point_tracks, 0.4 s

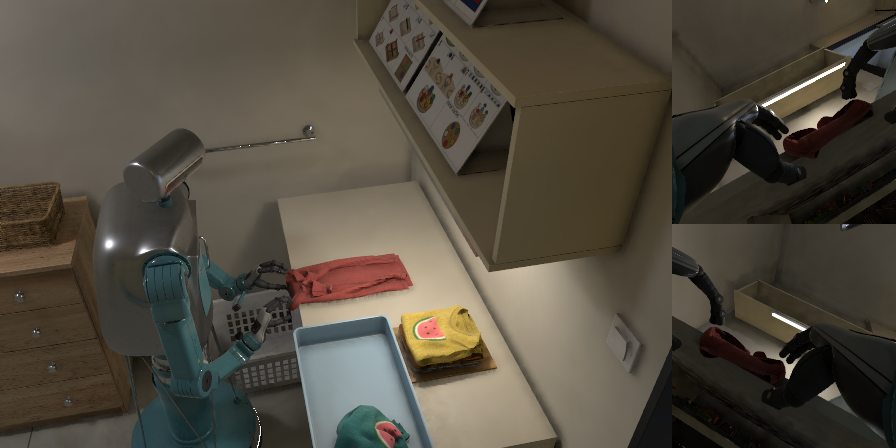R -154 272 1969, 83 -28 48, 4 -83 -56, 57, tips 15 11 124, 21 83 125, 4 83 126. L -182 187 2088, 98 15 -11, -5 79 61, 57, tips 15 -11 125, 21 -83 126, 4 -83 125. Base. Camera 1378, -3 -80 -60
0: (253.4, 321.0, 1.912)
1: (287.0, 316.7, 1.991)
2: (287.0, 298.6, 1.948)
3: (0.015, 0.011, 0.124)
4: (0.021, 0.083, 0.125)
5: (0.004, 0.083, 0.126)
10: (247.4, 272.2, 2.101)
11: (281.4, 286.2, 2.111)
12: (281.4, 269.5, 2.064)
13: (0.015, -0.011, 0.125)
14: (0.021, -0.083, 0.126)
15: (0.004, -0.083, 0.125)
base: (0.000, 0.000, 0.000)

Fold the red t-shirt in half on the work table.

0: (254.8, 320.3, 1.915)
1: (288.3, 316.1, 1.993)
2: (288.3, 297.9, 1.950)
4: (0.021, 0.082, 0.125)
10: (248.4, 272.2, 2.100)
11: (282.5, 286.2, 2.110)
12: (282.5, 269.6, 2.063)
13: (0.015, -0.010, 0.125)
14: (0.021, -0.082, 0.126)
15: (0.004, -0.082, 0.126)
